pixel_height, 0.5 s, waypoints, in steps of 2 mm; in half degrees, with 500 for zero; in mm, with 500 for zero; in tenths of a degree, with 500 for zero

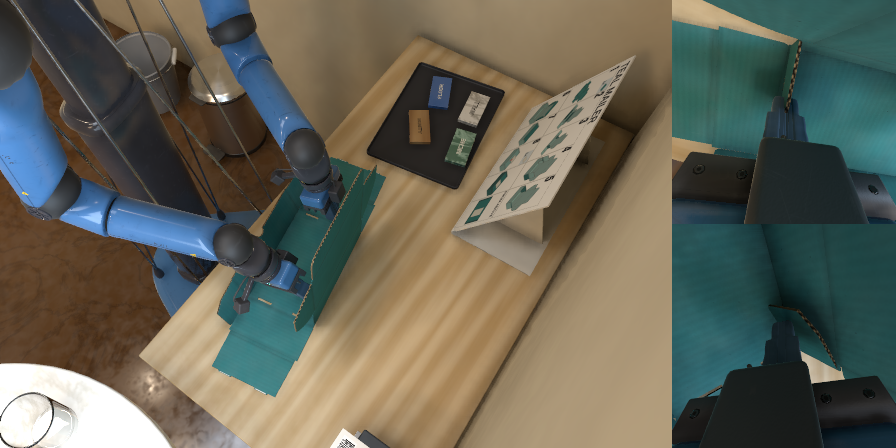R -104 1066 406, 54 83 -11, 73 -54 -42, 0. L -53 1056 589, 19 98 -8, -39 0 -92, 2. Base. Camera 1912, -4 88 47, 100 4 0

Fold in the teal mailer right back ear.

R308293423500500500501 L331214425502501503498 B500500500
